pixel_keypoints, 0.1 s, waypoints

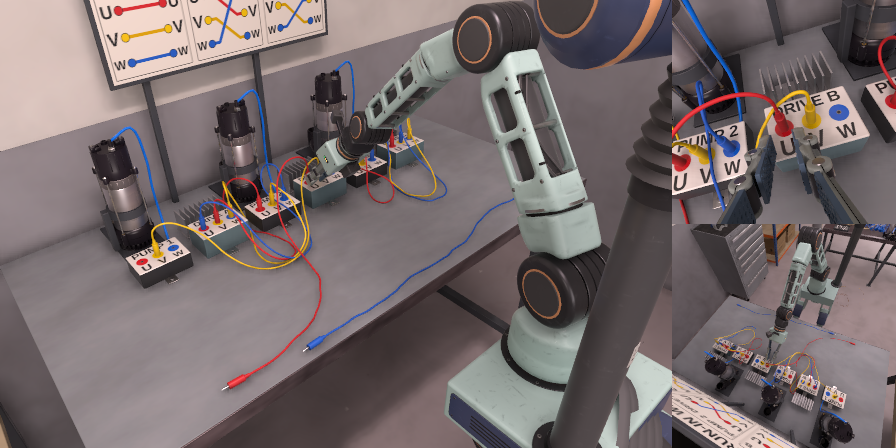R -47 -117 1280, -41 27 87, 79 -38 49, 22. Base. Camera 715, -4 -82 -56

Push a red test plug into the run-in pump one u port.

R503395454475432455493425459 B499501499
